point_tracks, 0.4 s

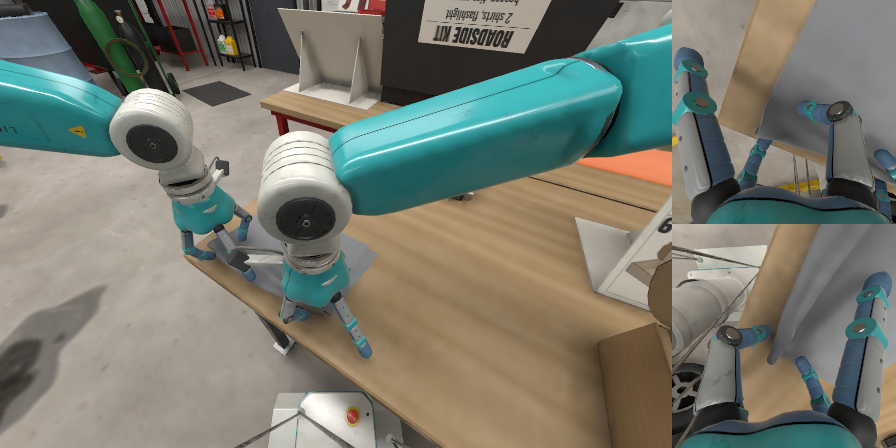R -26 115 336, 0 67 74, 74 -50 46, 43, tips 0 -28 123, 92 0 112, 0 29 123, -94 0 111. L -200 38 409, 0 67 74, 73 -51 46, 43, tips 0 28 123, 93 0 111, 0 -29 123, -94 0 110. Base. Head 0 48. Camera 1148, 0 -67 -74
0: (312.1, 254.5, 0.248)
1: (301.0, 314.2, 0.322)
2: (333.4, 286.7, 0.351)
3: (0.000, -0.028, 0.123)
4: (0.092, 0.000, 0.112)
5: (0.000, 0.029, 0.123)
6: (-0.094, 0.000, 0.111)
10: (195.2, 193.3, 0.320)
11: (241.5, 234.6, 0.423)
12: (208.3, 253.7, 0.394)
13: (0.000, 0.028, 0.123)
14: (0.093, 0.000, 0.111)
15: (0.000, -0.029, 0.123)
16: (-0.094, 0.000, 0.110)
base: (0.000, 0.000, 0.000)
head: (-0.001, 0.838)

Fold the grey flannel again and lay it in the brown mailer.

0: (312.3, 252.1, 0.245)
1: (300.3, 313.4, 0.319)
2: (334.3, 284.7, 0.349)
3: (0.000, -0.030, 0.123)
4: (0.096, 0.000, 0.109)
6: (-0.096, 0.000, 0.108)
10: (193.7, 190.2, 0.316)
11: (241.3, 232.3, 0.421)
12: (206.5, 252.0, 0.390)
13: (0.000, 0.030, 0.123)
14: (0.096, 0.000, 0.108)
16: (-0.096, 0.000, 0.108)
